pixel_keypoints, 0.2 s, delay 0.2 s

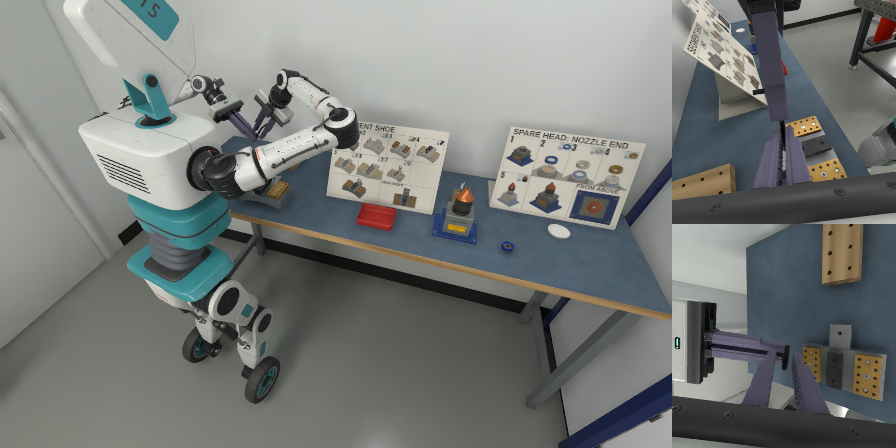R -282 -339 1172, -54 39 75, 69 71 13, 24. L -310 -328 1201, 69 71 13, -47 59 -66, 6. Base. Camera 779, 0 -75 -67

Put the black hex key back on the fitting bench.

R435329498418353497428369499 L394333500416370503419368497 B500500500
